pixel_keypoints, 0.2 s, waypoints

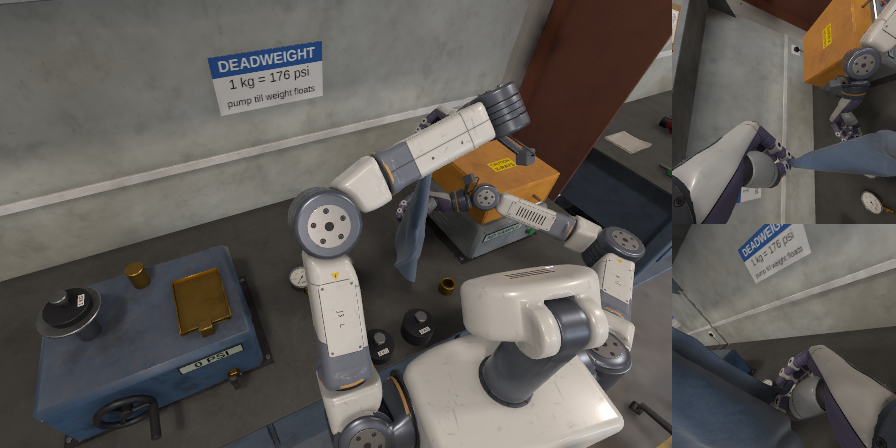R 190 -14 1005, -75 66 -1, -54 -60 59, 10, tips 15 35 125, 21 60 125, 4 60 125, -13 59 122, -27 61 109. L 194 -151 765, -54 43 72, -35 67 -66, 0, tips 15 -49 122, 23 -53 126, 5 -45 124, -13 -47 121, -27 -49 109. Base. Camera 1854, 1 -70 -72

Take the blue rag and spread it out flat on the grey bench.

R598450499569496502564489497t500505500i500496500m500495500r500494500l500495500 L635340500588397500590390500t506470481i495526487m501508495r500500500l500499500 B500501500
